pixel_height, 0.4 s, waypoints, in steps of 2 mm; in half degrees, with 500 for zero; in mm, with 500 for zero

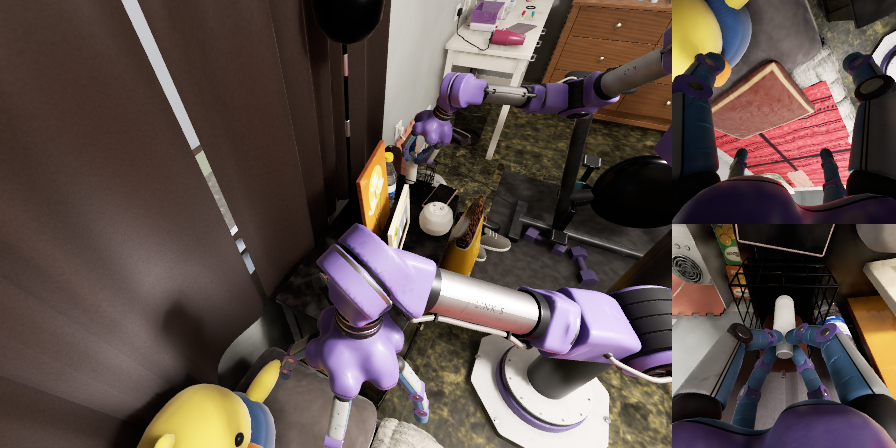R 232 693 936, -30 94 17, -92 -24 -30, 20, tips 0 -16 176, 17 0 175, 1 23 178, -22 -1 178. L -10 561 155, -8 98 -19, 27 20 94, 195, tips 0 110 179, 110 0 179, 0 -110 179, -110 0 179. Camera 1568, -4 74 67, 100 6 0

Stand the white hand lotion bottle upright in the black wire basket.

R413161426500500500485t499502498i497502499m492485492r512509493 L350390503
